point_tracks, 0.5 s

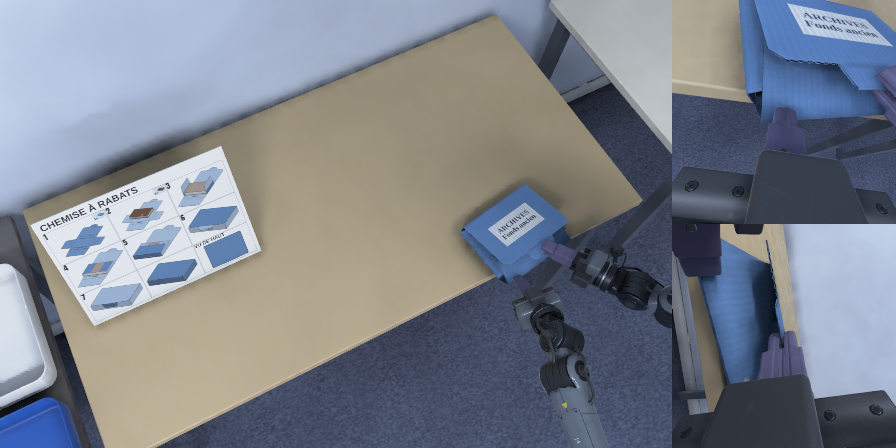R 487 55 1562, -82 -44 36, -9 -53 -84, 3. L 425 137 1578, -19 -50 85, 93 -37 -1, 0. Base. Camera 1520, 0 -43 -90
0: (597.5, 271.2, 1.518)
1: (546.4, 249.3, 1.572)
2: (548.2, 244.3, 1.552)
10: (541.6, 313.4, 1.476)
11: (522.4, 280.3, 1.578)
12: (514.4, 283.5, 1.578)
base: (0.000, 0.000, 0.000)

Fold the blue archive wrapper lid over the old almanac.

0: (597.0, 271.8, 1.523)
1: (546.1, 250.5, 1.579)
2: (547.7, 245.1, 1.559)
10: (542.0, 315.9, 1.484)
11: (522.9, 283.5, 1.587)
12: (514.9, 286.8, 1.587)
